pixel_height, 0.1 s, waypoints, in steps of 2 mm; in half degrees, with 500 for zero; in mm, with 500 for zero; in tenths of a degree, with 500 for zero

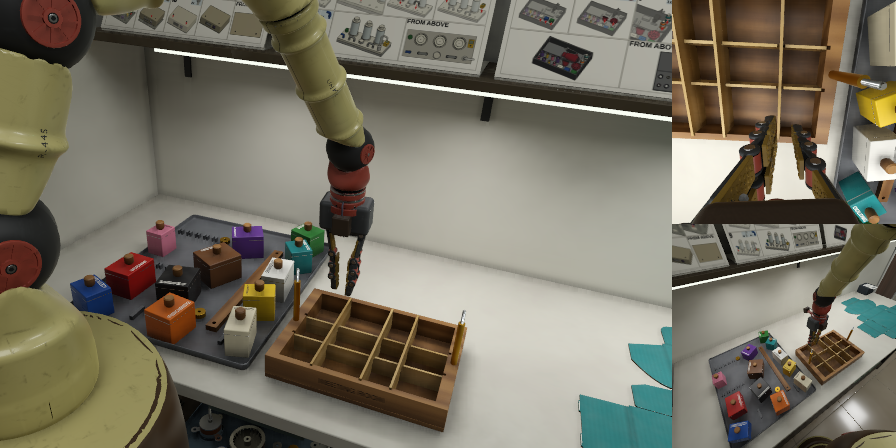R 48 564 883, 2 100 6, -97 1 26, 19. Base. Camera 1545, 3 45 89, 100 -6 0

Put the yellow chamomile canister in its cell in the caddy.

R311263496493452500514 B500500500
